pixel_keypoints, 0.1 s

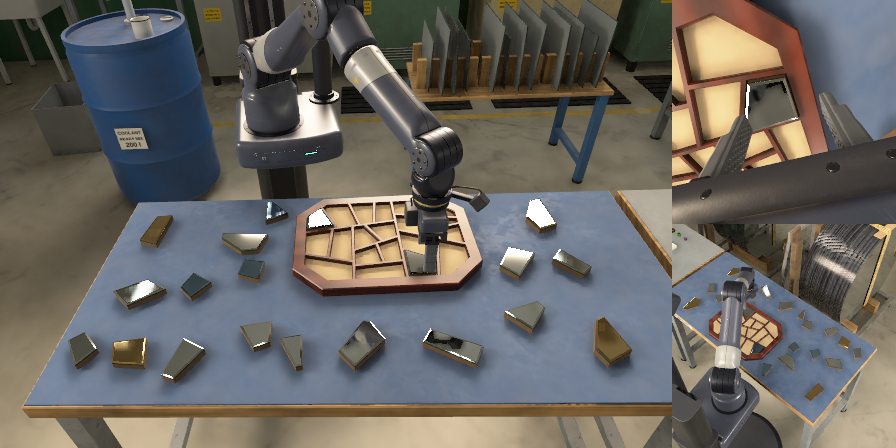R 176 54 950, 5 78 63, -1 63 -78, 69. Base. Camera 722, -5 -78 -63

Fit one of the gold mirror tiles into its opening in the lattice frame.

R598471490584524490603569491
